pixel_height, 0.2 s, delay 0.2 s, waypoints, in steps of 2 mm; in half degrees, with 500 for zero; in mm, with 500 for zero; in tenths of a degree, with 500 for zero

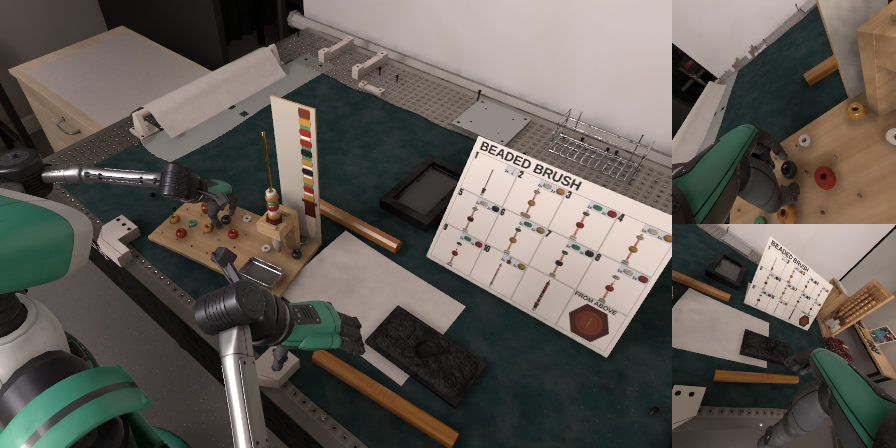R -38 673 389, 0 100 0, 90 0 44, 96, tips 15 -12 123, 21 106 124, 4 106 125, -13 107 122, -28 104 102. L -280 873 868, 0 100 0, -44 0 -90, 22, tips 15 -21 124, 15 -72 125, 6 -44 74, -10 -40 66, -21 -39 59. Base. Camera 1706, 0 72 70, 100 1 0

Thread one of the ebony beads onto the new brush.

R313348516500500500500 L224217417500500500491t500494500i500506500m499500501r500500500l500500501 B500500500
